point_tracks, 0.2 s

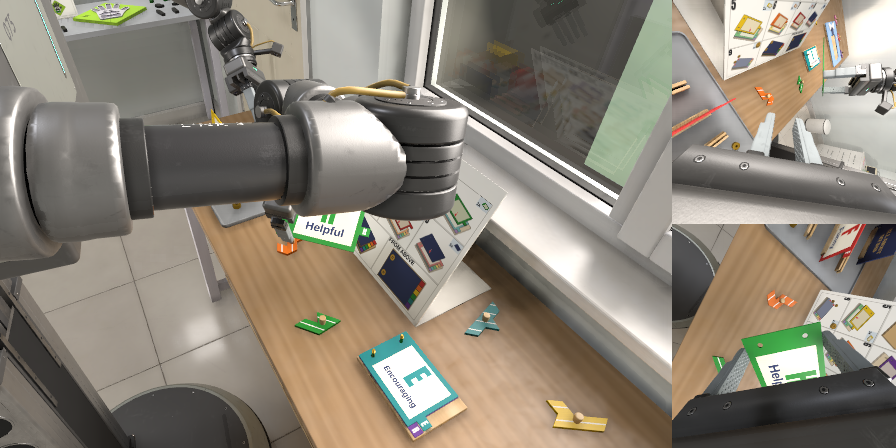R -73 -27 849, 5 38 92, 26 -90 35, 101. L -160 -228 1004, 35 93 -10, -26 0 -97, 26. Base. Camera 730, 0 -75 -67
0: (285.1, 177.5, 0.738)
1: (285.2, 238.5, 0.828)
2: (304.6, 179.6, 0.870)
10: (242.6, 67.4, 1.016)
11: (256.4, 114.9, 0.982)
12: (265.3, 119.7, 1.026)
base: (0.000, 0.000, 0.000)

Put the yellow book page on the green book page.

0: (312.5, 193.1, 0.712)
1: (305.0, 256.9, 0.793)
2: (335.6, 206.8, 0.838)
10: (232.4, 56.1, 1.053)
11: (239.2, 106.0, 1.031)
12: (252.2, 108.2, 1.072)
